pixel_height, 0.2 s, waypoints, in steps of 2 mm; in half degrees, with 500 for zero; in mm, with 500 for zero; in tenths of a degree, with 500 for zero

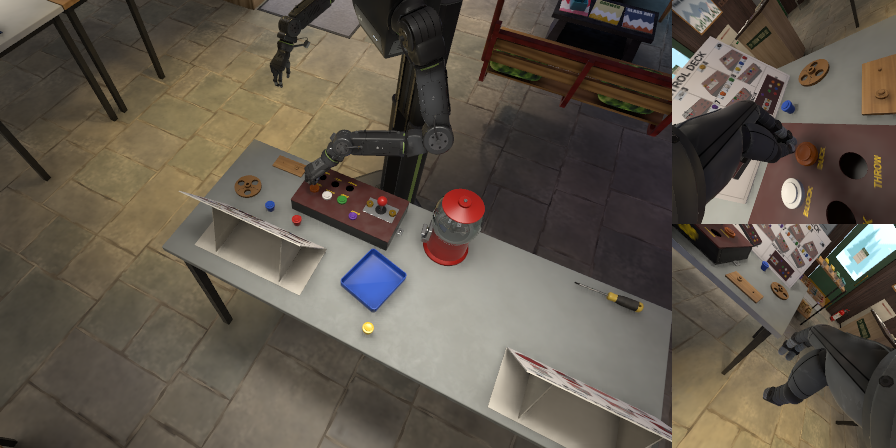R -210 1140 1418, 0 100 0, -47 0 -88, 50, tips 13 8 105, 20 70 106, 5 71 105, -8 33 56, -18 33 50. L -76 1181 931, -3 100 -1, 96 4 29, 0, tips 13 -37 104, 20 -42 106, 6 -41 105, -8 -36 48, -18 -35 43. Base. Camera 2090, 0 84 54, 100 0 0

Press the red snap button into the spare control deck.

R283079475500500500499t500500500i500500500m500499500r500500500l500500500 L308184460500508500506t499506501i500494500m500493501r500501506l501502505 B500500500
